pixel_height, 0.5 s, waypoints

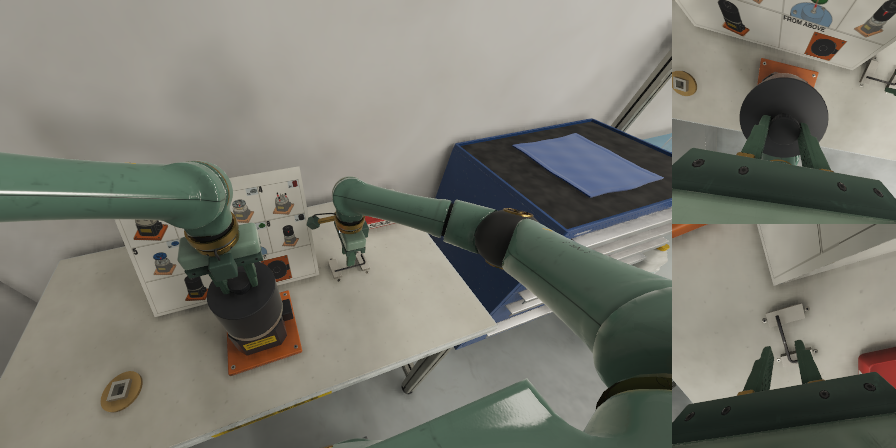R 33 563 425, 1 100 0, -27 0 96, 31. L -176 415 254, 0 100 0, 95 0 31, 39. Base. Camera 630, 0 72 70, 100 0 0

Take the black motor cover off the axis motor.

R347255067499500502500 L233269252499500500490 B500499500
